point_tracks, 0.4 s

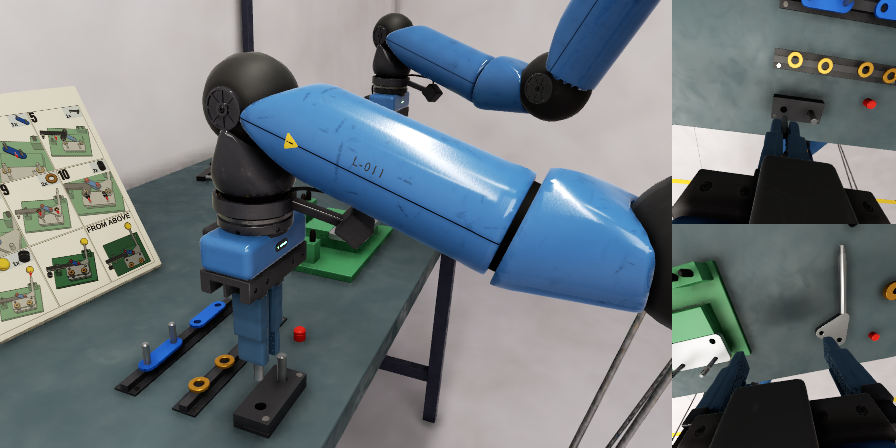R 98 -132 1027, -3 93 37, 42 -33 84, 94. L -72 112 492, -3 93 37, 43 -33 84, 9. Base. Camera 379, 3 -93 -37
0: (389.0, 92.9, 0.983)
1: (374.5, 162.3, 0.979)
2: (394.6, 149.5, 1.075)
10: (255.0, 224.4, 0.447)
11: (266.5, 335.5, 0.504)
12: (249.7, 351.3, 0.480)
base: (0.000, 0.000, 0.000)

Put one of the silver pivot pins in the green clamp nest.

0: (389.0, 93.0, 0.983)
1: (374.4, 162.3, 0.979)
2: (394.6, 149.5, 1.076)
10: (255.1, 190.1, 0.437)
11: (266.6, 308.2, 0.492)
12: (250.7, 321.9, 0.470)
